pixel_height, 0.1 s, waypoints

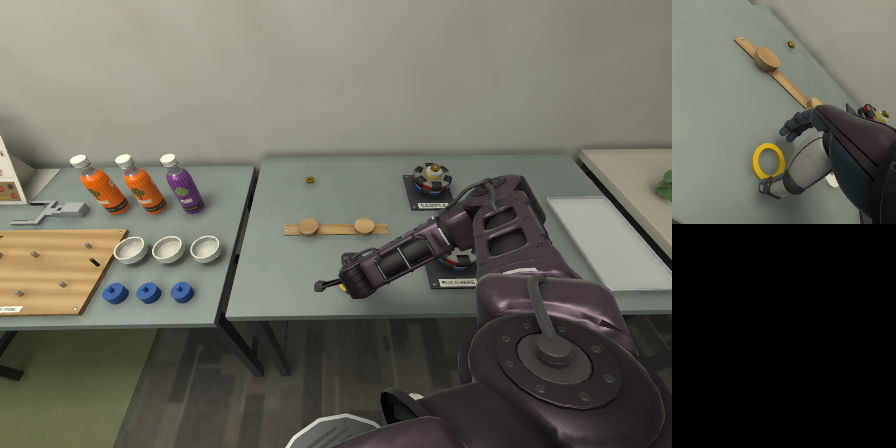R 30 654 365, 0 100 0, -1 0 100, 58, tips 13 4 104, 20 75 105, 6 74 105, -8 34 55, -18 33 50. Base. Head -31 50. Camera 688, 0 77 64, 100 0 0

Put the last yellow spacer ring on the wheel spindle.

R347277033500500500499t501500500i500501500m500500500r500500499l500500499 B500500500 E501500
